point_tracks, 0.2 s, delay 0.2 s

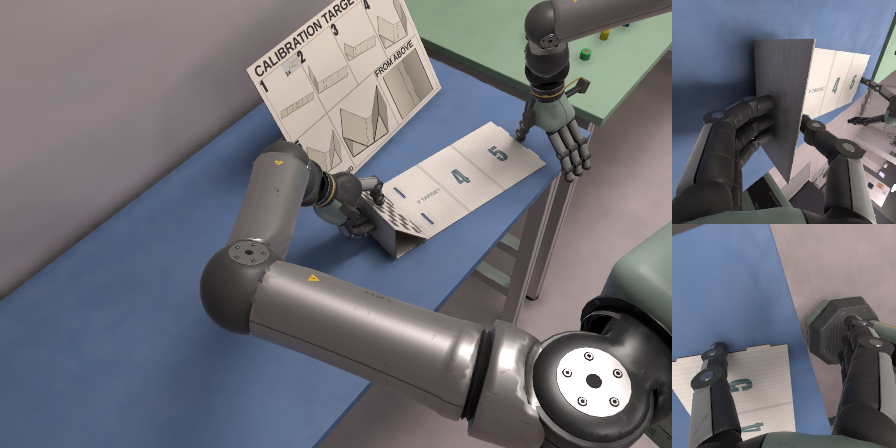R 423 -143 1360, 24 66 71, 54 52 -66, 126, tips 0 -77 144, 23 74 147, 0 74 147, -23 74 146. L 60 -25 1239, 55 20 81, 61 -76 -22, 25, tips 0 23 145, 23 -20 147, 0 -20 147, -23 -20 147. Base. Camera 1020, -6 -63 -78
0: (546.7, 103.4, 1.275)
1: (521.0, 135.0, 1.408)
2: (576.2, 167.9, 1.312)
3: (0.000, -0.077, 0.144)
4: (0.023, 0.074, 0.147)
5: (0.000, 0.074, 0.147)
6: (-0.023, 0.074, 0.146)
10: (331.8, 193.8, 1.142)
11: (375.9, 199.5, 1.234)
12: (360.6, 218.6, 1.244)
13: (0.000, 0.023, 0.145)
14: (0.023, -0.020, 0.147)
15: (0.000, -0.020, 0.147)
16: (-0.023, -0.020, 0.147)
base: (0.000, 0.000, 0.000)

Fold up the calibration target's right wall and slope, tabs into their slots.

0: (547.0, 102.8, 1.274)
1: (517.5, 137.7, 1.404)
2: (573.5, 169.7, 1.308)
3: (0.000, -0.076, 0.145)
4: (0.023, 0.073, 0.147)
5: (0.000, 0.073, 0.148)
6: (-0.023, 0.073, 0.147)
10: (332.0, 196.2, 1.146)
11: (373.7, 204.6, 1.241)
12: (362.7, 218.2, 1.248)
13: (0.000, 0.020, 0.145)
